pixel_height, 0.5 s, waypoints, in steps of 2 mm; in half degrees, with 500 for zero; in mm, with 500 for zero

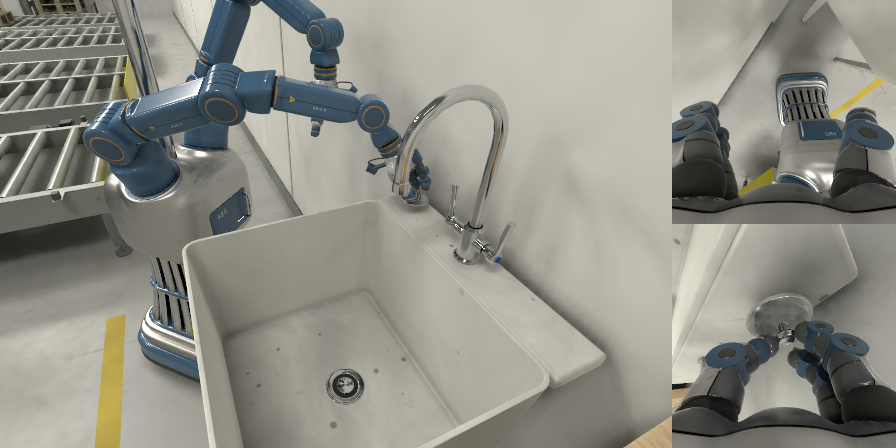R 199 443 761, 56 83 -4, 39 -22 89, 11, tips 0 -16 115, 16 19 118, -15 15 116. L -25 362 993, 0 100 0, -37 0 -93, 115, tips 0 72 116, 15 -71 117, -15 -71 117. Camera 1361, 1 59 81, 100 -1 0

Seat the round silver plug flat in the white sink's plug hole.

R384236445503539498489t500502499i499495498m500500500 L325120499500500500500
